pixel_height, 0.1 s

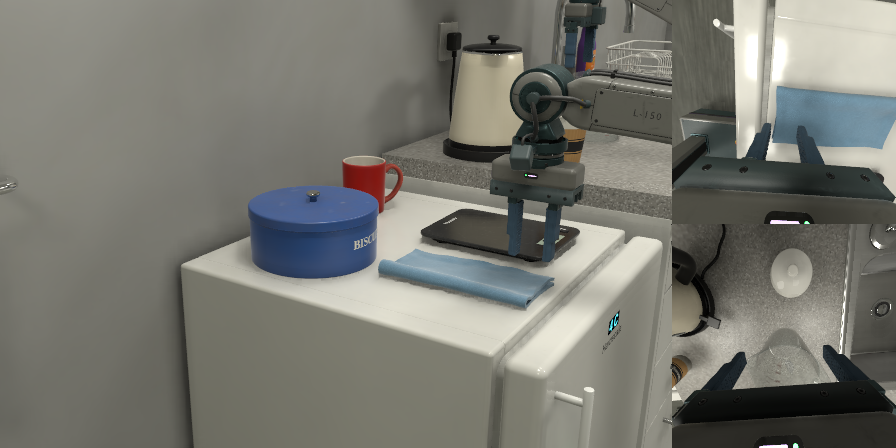R 539 190 1744, 0 100 0, 58 0 82, 110. L 262 358 981, 0 100 0, -83 0 55, 36. Camera 425, 0 31 95, 100 1 0

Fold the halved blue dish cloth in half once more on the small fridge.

R578058235 L530253059500500500500
